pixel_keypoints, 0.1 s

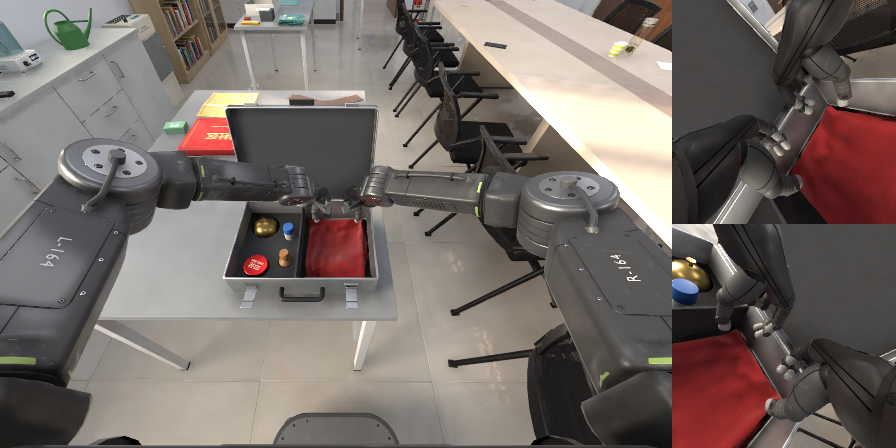R 49 -30 741, 0 64 77, -37 -71 60, 34, tips 13 16 104, 20 63 106, 6 63 105, -8 34 55, -18 33 50. L -43 -31 742, 0 64 77, -38 71 -59, 34, tips 12 -16 104, 20 -63 105, 6 -63 105, -8 -34 55, -18 -33 50. Base. Head 0 50. Camera 1424, 0 -64 -77

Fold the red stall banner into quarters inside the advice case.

R518437511520496507512473513t500500500i500500500m500500500r500500499l500500500 L482435511480495507489473513t500500500i500500500r500500499l500500500 B500500500
